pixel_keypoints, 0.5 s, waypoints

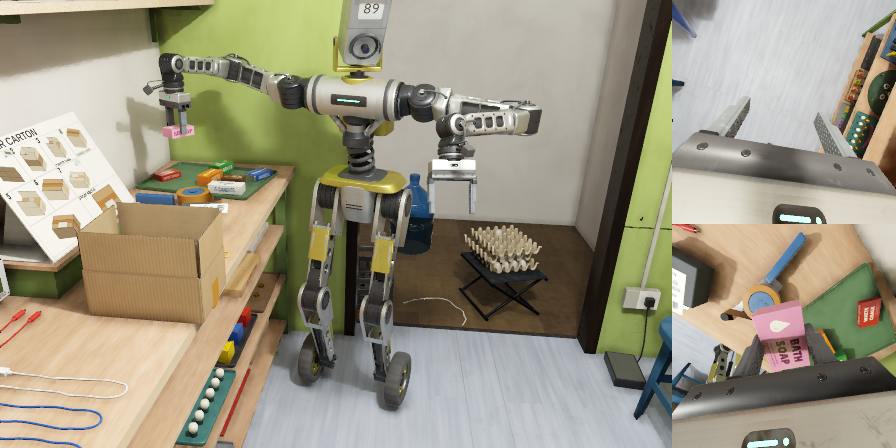R -523 -314 1842, -1 93 37, -76 -25 60, 55. L 290 -38 1399, 0 100 -4, -100 0 -5, 90. Base. Camera 675, 1 -92 -38

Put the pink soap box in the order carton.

R338302500347359502336354498 B511500522
